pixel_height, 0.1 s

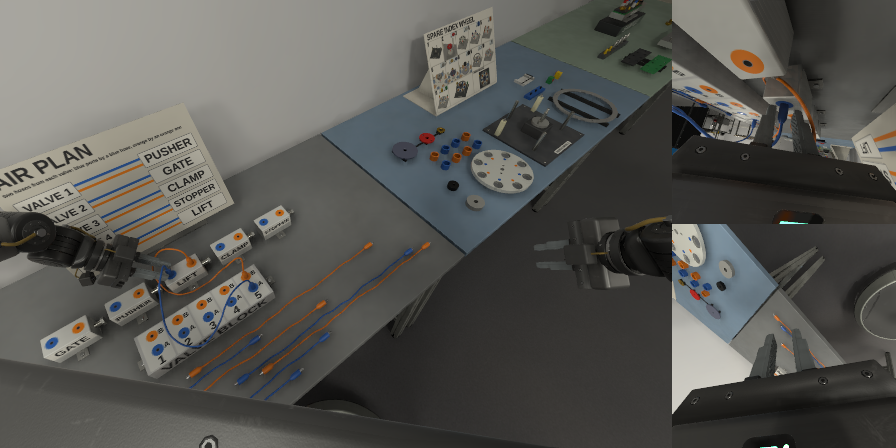R 399 507 297, -23 86 45, 6 48 -88, 22. L -429 681 356, 70 71 10, -14 0 99, 22. Base. Camera 753, 0 81 59, 100 0 0

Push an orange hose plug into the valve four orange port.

R543255246 L153267089 B500500500
